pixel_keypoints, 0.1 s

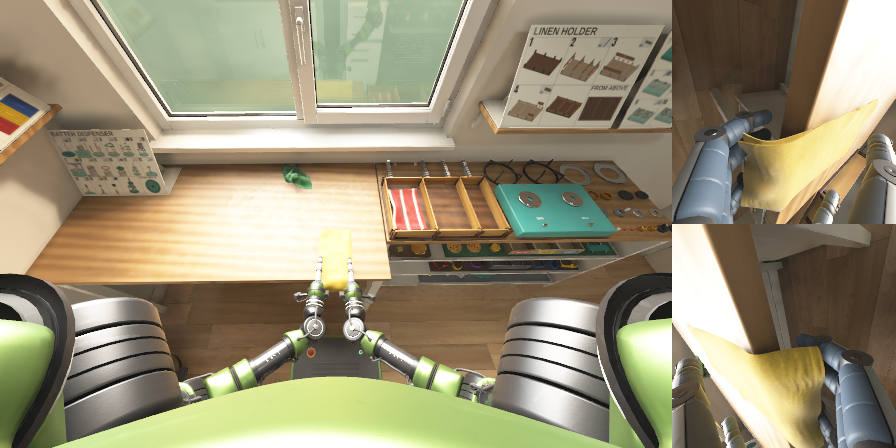R 45 238 912, -12 -14 98, -8 99 13, 101, tips 0 -97 133, 12 21 147, -12 22 147. L -53 234 910, 12 -13 98, -7 -99 -13, 101, tips 0 97 132, 12 -21 146, -12 -21 146. Base. Head 0 58. Camera 1651, 0 -53 -85

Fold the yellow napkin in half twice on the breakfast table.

R515606495511564497509608496t500500500i500500500m500500500 L480604496485565498487603496t500500500i500500500m500500500 B500500500
